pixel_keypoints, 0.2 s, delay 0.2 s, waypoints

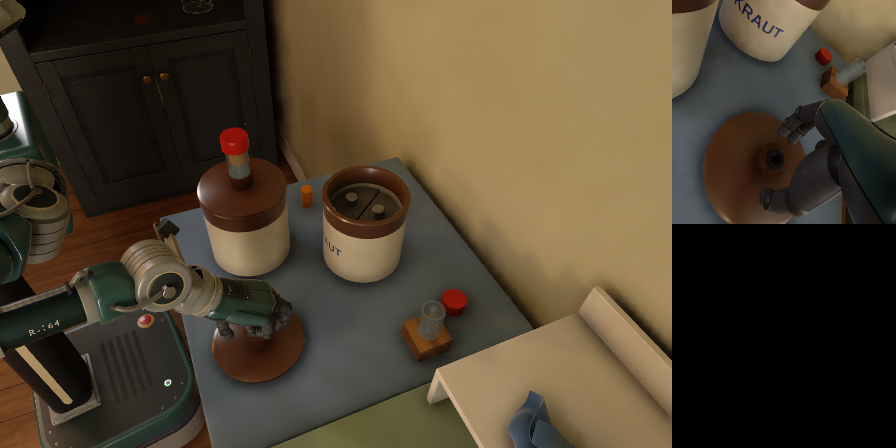R -133 162 778, -2 69 72, 94 -23 25, 60, tips 15 9 124, 24 84 125, 6 84 125, -10 40 66, -21 39 59. Camera 1491, 1 -69 -72

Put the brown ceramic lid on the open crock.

R410595518395671517441651515t500500500i500500500m500501500r500500500l499500500
